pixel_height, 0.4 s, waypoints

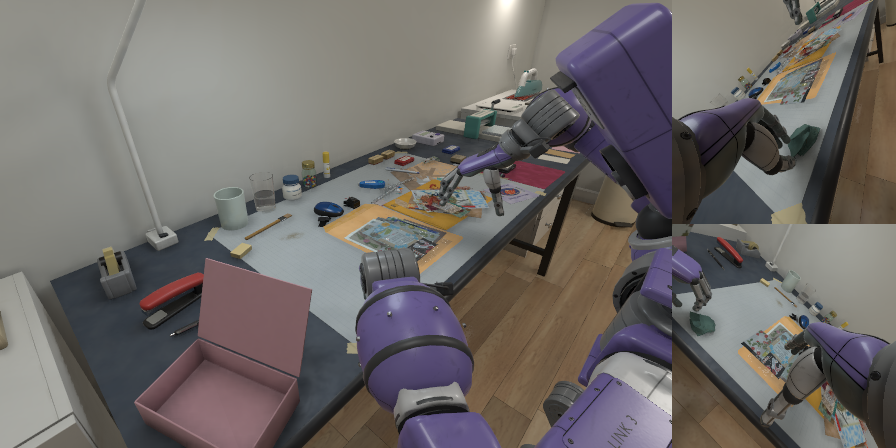R 279 364 681, 1 100 0, -87 1 50, 96, tips 15 -12 123, 21 106 124, 4 106 125, -13 107 122. L 72 479 509, -1 99 16, 2 16 -99, 21, tips 15 -29 125, 21 -65 125, 4 -65 125, -13 -65 122. Camera 526, -2 51 86, 100 4 0

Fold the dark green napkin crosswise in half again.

R470204162t500500500i500500500m500500500r500500500 L380302039499519500506t500503500i500497500m500497500r500497500
